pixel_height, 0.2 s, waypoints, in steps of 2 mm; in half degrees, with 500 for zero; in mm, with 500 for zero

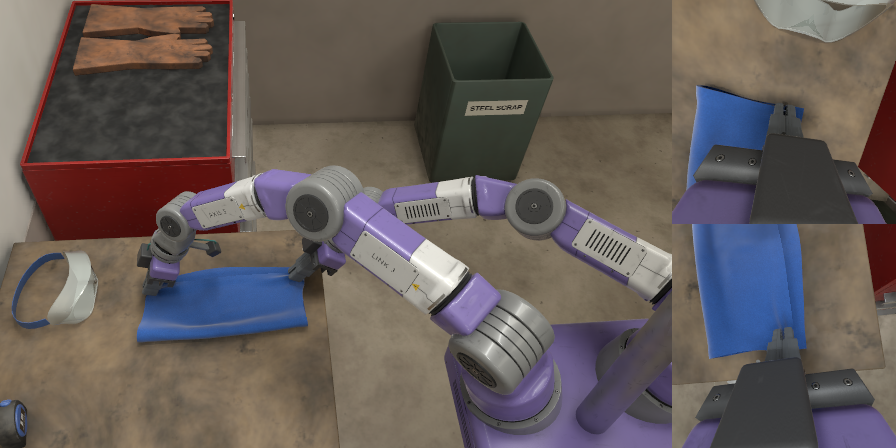R -32 1049 753, -59 80 -8, -15 0 99, 3. L -321 1050 711, -40 91 -6, -15 0 99, 4. Camera 1974, 4 76 65, 100 -5 0

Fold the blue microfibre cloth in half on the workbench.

R296268470500500499499 L148282469499500500499
